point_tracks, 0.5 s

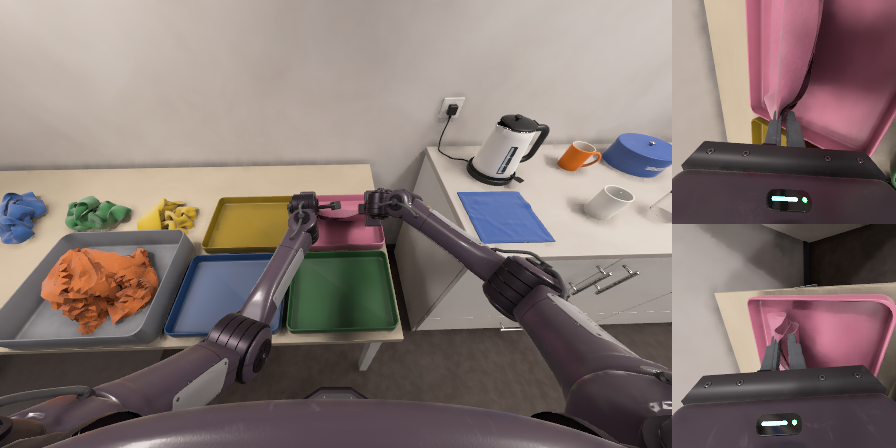R 114 -45 855, -1 3 100, 2 100 -3, 11. L -88 -40 854, -2 3 100, 2 100 -3, 6. Base. Head 0 50. Camera 720, 0 -64 -77
0: (372.9, 207.3, 0.735)
1: (367.0, 206.2, 0.856)
2: (367.3, 214.8, 0.855)
10: (306.9, 208.5, 0.734)
11: (310.2, 215.3, 0.853)
12: (310.1, 207.9, 0.854)
base: (0.000, 0.000, 0.000)
head: (0.001, 0.874)

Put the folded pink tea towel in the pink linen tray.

0: (373.0, 217.0, 0.745)
1: (367.1, 221.7, 0.865)
2: (367.5, 228.7, 0.859)
10: (307.6, 217.9, 0.743)
11: (310.9, 229.8, 0.857)
12: (310.9, 222.6, 0.863)
